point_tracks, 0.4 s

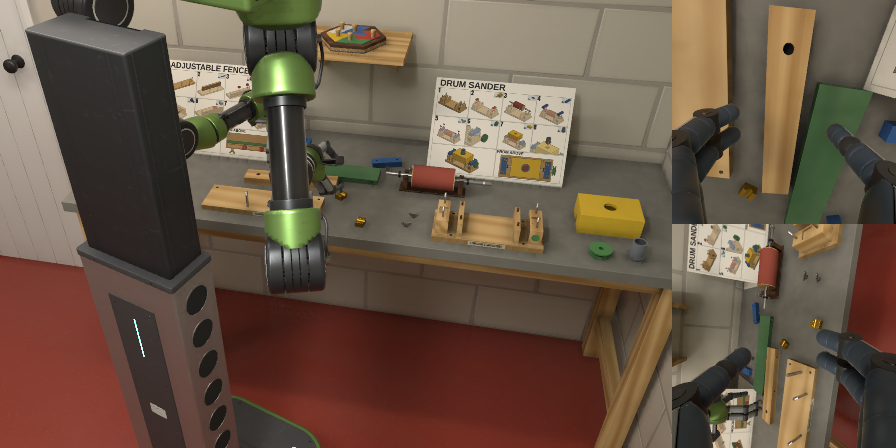R -3 -129 1602, 47 11 88, 6 99 -15, 60, tips 0 -39 145, 12 38 147, -12 38 147. L -176 -211 1984, 0 81 59, 16 -58 80, 80, tips 0 49 146, 12 -48 147, -12 -48 147. Base. Camera 1102, -1 -81 -59
0: (309.6, 161.6, 1.497)
1: (333.1, 155.2, 1.608)
2: (334.8, 186.6, 1.596)
3: (0.000, -0.039, 0.145)
4: (0.012, 0.038, 0.147)
5: (-0.012, 0.038, 0.147)
10: (275.4, 118.8, 1.914)
11: (281.3, 146.4, 2.024)
12: (273.7, 162.4, 1.944)
13: (0.000, 0.049, 0.146)
14: (0.012, -0.048, 0.147)
15: (-0.012, -0.048, 0.147)
base: (0.000, 0.000, 0.000)

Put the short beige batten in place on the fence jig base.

0: (311.7, 162.4, 1.486)
1: (336.1, 156.2, 1.596)
2: (337.6, 187.9, 1.584)
3: (0.000, -0.040, 0.145)
10: (275.5, 121.6, 1.919)
11: (281.6, 148.8, 2.029)
12: (273.8, 165.0, 1.950)
13: (0.000, 0.048, 0.146)
